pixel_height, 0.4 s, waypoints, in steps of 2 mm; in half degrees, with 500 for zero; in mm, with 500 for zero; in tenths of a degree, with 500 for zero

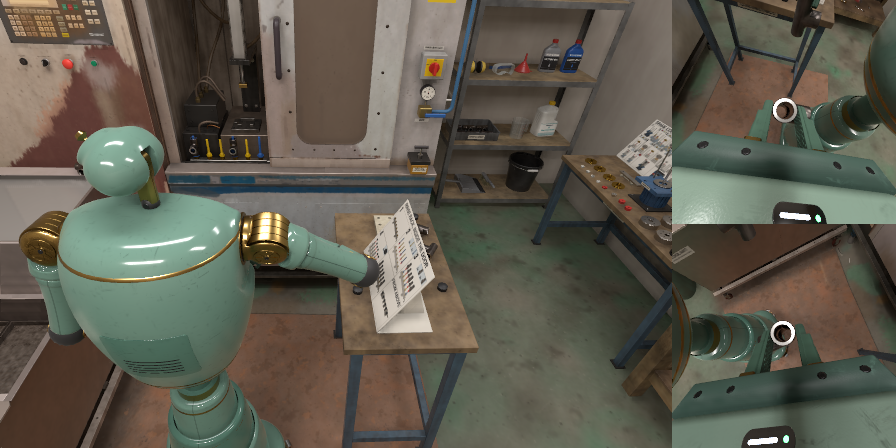R -260 934 987, -53 84 9, 17 0 99, 32. L -514 942 985, 77 64 4, 4 1 -100, 31. Base. Camera 1991, 2 61 80, 100 -3 0

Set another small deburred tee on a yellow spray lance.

R246265529500500500468 L168265525500500500469 B567509500
